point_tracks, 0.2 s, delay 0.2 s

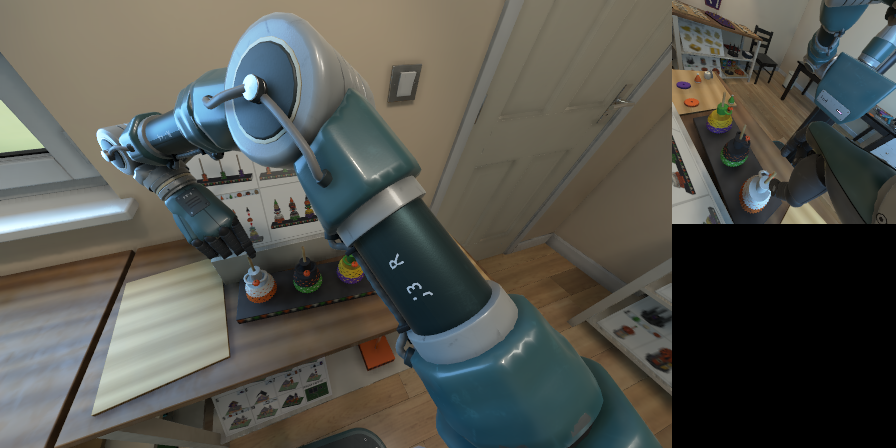R -177 43 430, 22 67 71, 71 39 -58, 22, tips 15 21 124, 15 73 125, 6 44 74, -10 40 66, -21 39 60. Base. Head -14 43. Camera 1282, 0 -73 -69
0: (203.0, 198.6, 0.344)
1: (237.7, 240.5, 0.442)
2: (248.0, 250.4, 0.417)
3: (0.015, 0.021, 0.124)
4: (0.015, 0.073, 0.125)
5: (0.006, 0.044, 0.074)
6: (-0.010, 0.040, 0.066)
7: (-0.021, 0.039, 0.060)
base: (0.000, 0.000, 0.000)
head: (-0.251, 0.752)

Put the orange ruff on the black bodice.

0: (202.9, 198.7, 0.344)
1: (234.0, 237.1, 0.451)
2: (252.2, 254.6, 0.408)
3: (0.015, -0.004, 0.125)
4: (0.015, 0.098, 0.126)
5: (0.006, 0.044, 0.073)
7: (-0.021, 0.039, 0.059)
